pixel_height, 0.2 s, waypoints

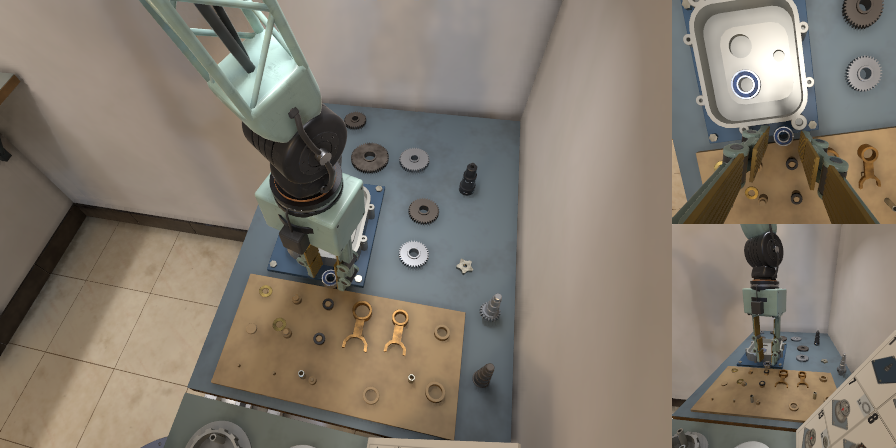R -79 679 334, 0 100 0, 88 0 -48, 46. Camera 733, -8 84 53, 100 10 0

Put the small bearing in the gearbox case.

R327270051
